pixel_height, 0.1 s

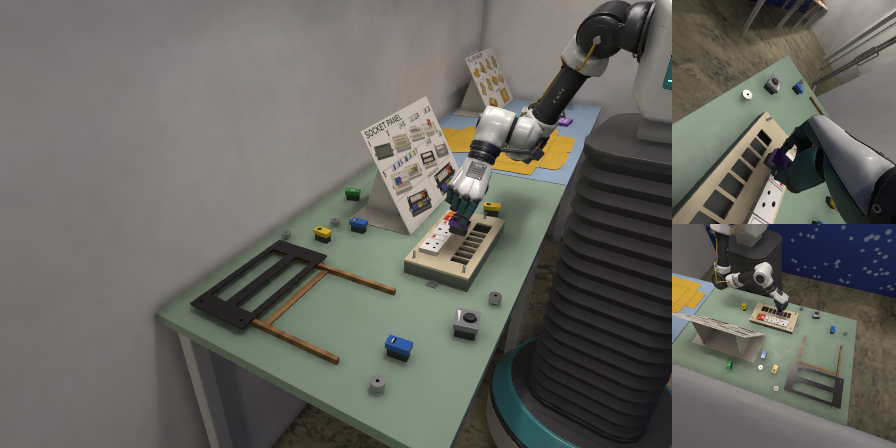R 271 487 871, -17 98 13, -46 4 -89, 9, tips 16 30 124, 15 63 125, 7 45 63, -11 43 56, -22 42 51. Base. Camera 599, -2 48 87, 100 4 0

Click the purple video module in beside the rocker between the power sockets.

R470223106495506496491t503530488i505473488m500500500r500500500l501499501
